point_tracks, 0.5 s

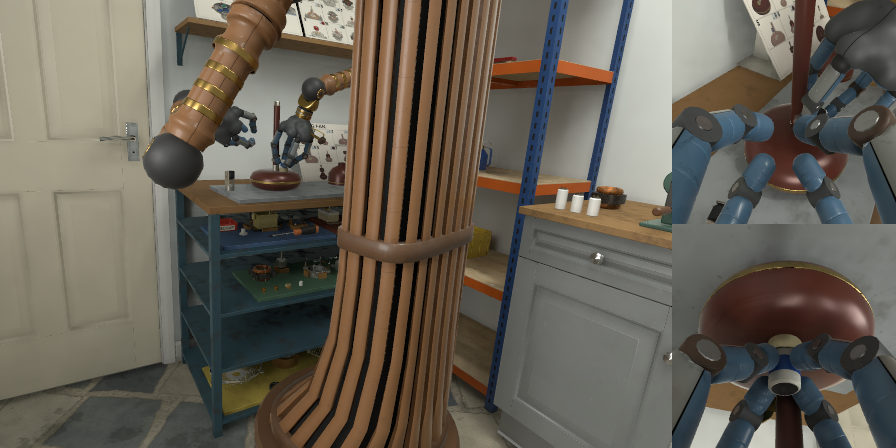R -190 -232 1529, -40 83 40, -89 -25 -37, 22, tips 0 -19 178, 20 1 178, -1 22 179, -22 0 178. L -303 -305 1398, 38 9 92, 76 -59 -25, 29, tips 0 24 179, 25 0 179, 0 -24 179, -24 0 179. Base. Camera 1123, 6 -97 -24
0: (295.6, 131.5, 1.482)
1: (289.3, 162.7, 1.537)
2: (278.7, 159.2, 1.522)
3: (0.000, -0.019, 0.178)
4: (0.020, 0.001, 0.178)
5: (-0.001, 0.022, 0.179)
6: (-0.022, 0.000, 0.178)
10: (224.2, 122.5, 1.288)
11: (251.4, 129.0, 1.392)
12: (241.2, 138.4, 1.405)
13: (0.000, 0.024, 0.179)
14: (0.025, 0.000, 0.179)
15: (0.000, -0.024, 0.179)
16: (-0.024, 0.000, 0.179)
base: (0.000, 0.000, 0.000)

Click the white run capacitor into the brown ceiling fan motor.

0: (295.4, 131.6, 1.483)
1: (287.3, 162.1, 1.535)
2: (280.4, 159.8, 1.525)
3: (0.000, -0.012, 0.175)
4: (0.009, 0.000, 0.173)
5: (0.000, 0.010, 0.172)
6: (-0.011, 0.000, 0.173)
10: (224.1, 122.6, 1.289)
11: (251.3, 129.1, 1.393)
12: (241.1, 138.4, 1.405)
13: (0.000, 0.024, 0.178)
14: (0.026, 0.000, 0.178)
15: (0.000, -0.024, 0.178)
